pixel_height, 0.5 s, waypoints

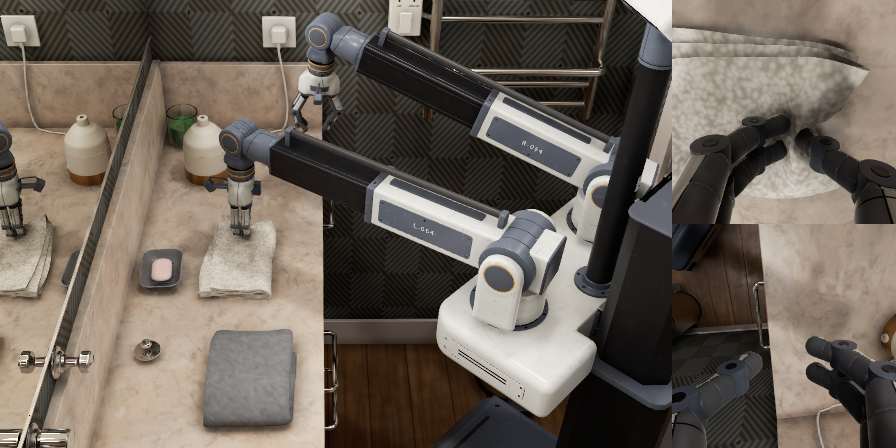R -33 1115 1738, -8 100 4, -100 -8 -2, 34, tips 0 -26 146, 12 25 147, -12 25 147. L -191 1269 1537, -1 100 -4, 11 4 99, 3, tips 0 17 145, 12 -3 145, -12 -4 146. Camera 1308, 1 63 78, 100 -1 0

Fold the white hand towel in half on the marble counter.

R315123193500500500501t500500500i500500500m500500500 L238208137504494500497t500469482i500522487m500524486
